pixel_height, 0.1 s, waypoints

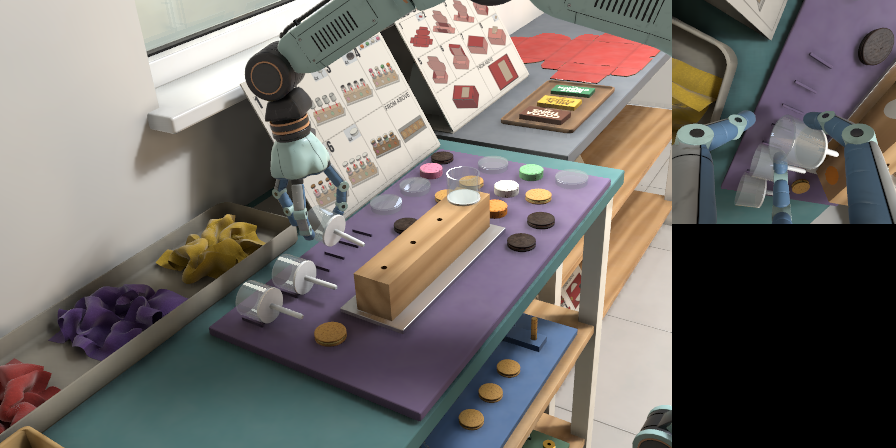R -92 565 1036, 12 99 -6, 77 -13 -62, 60, tips 0 -45 147, 32 15 147, -31 12 146. Base. Camera 651, -5 48 87, 99 10 0

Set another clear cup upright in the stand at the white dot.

R320206113515506509485t500499500i481497495m518498495 B500500500
